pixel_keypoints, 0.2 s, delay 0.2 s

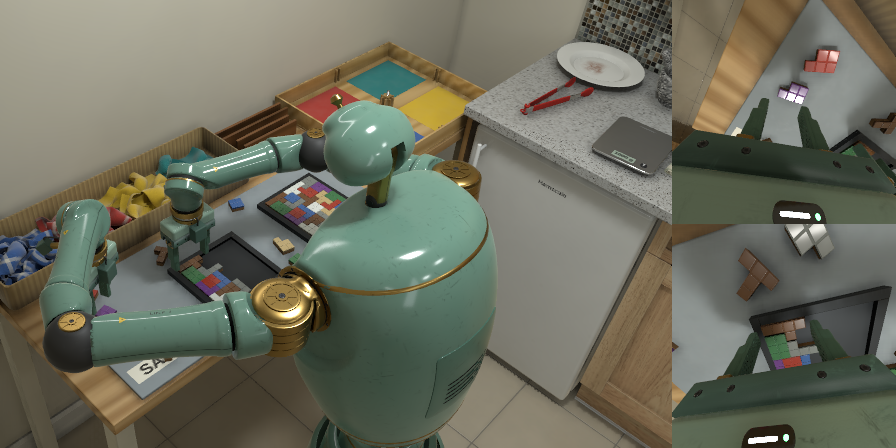R -323 71 1628, -9 74 66, 68 -44 59, 70. L -474 151 1466, -9 74 66, 32 -61 72, 42. Base. Camera 1215, 9 -74 -67

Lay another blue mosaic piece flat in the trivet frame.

R352484498 L255547500 B500500500
